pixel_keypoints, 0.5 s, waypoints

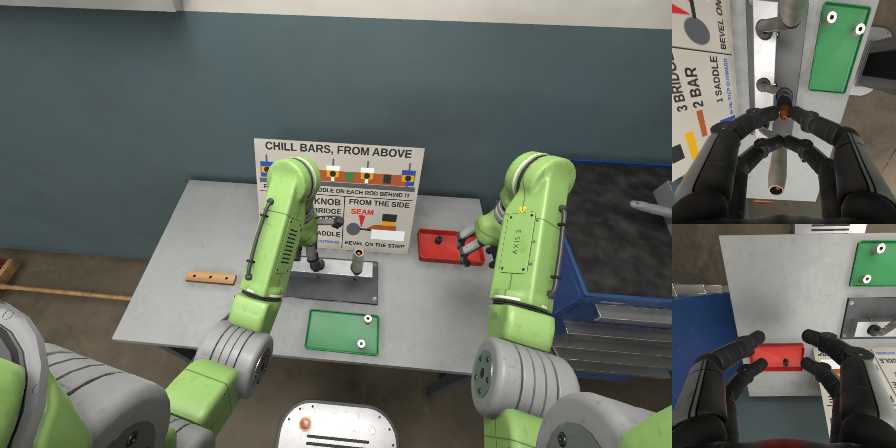R 324 72 700, 0 57 82, -100 -6 4, 40, tips 18 -28 147, 18 28 147, -18 28 146, -18 -28 146. L -73 66 756, 1 57 82, -3 82 -57, 9, tips 19 13 146, 18 -12 146, -18 -6 143, -18 6 143. Base. Head 5 55. Camera 1639, 0 -57 -82

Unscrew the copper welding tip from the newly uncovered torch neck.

R664501500654547500628545500t500500500i500500500m500500500r500500500 L465501494471547498468538491t500490495i498513495m500505497r500494498 B500500500 E500500
